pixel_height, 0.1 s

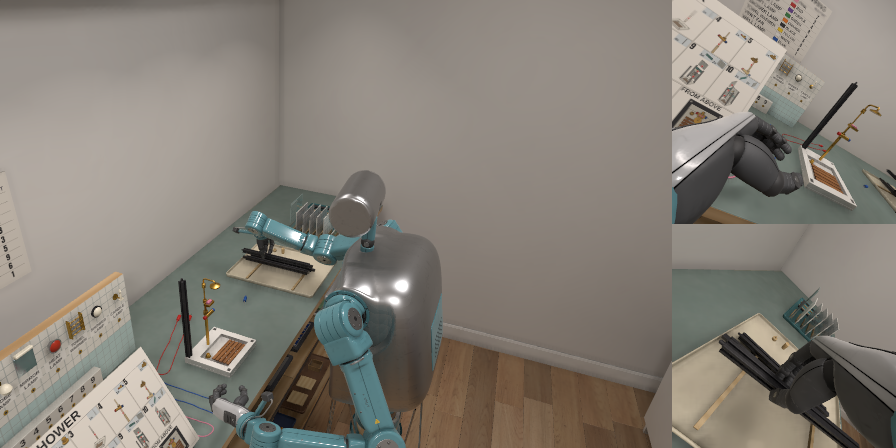R -228 1029 1708, -2 100 0, 32 0 95, 10, tips 15 35 124, 22 59 125, 5 61 125. L -222 1014 972, -4 26 96, 100 0 4, 31, tips 15 -23 125, 21 -70 125, 4 -70 125. Base. Camera 1125, 3 46 89, 100 -6 0

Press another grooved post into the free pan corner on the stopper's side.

R263250117501496507490t503522492i499487495m499493498 L231389111500500500499t500500500i500500500m500500500 B500500500
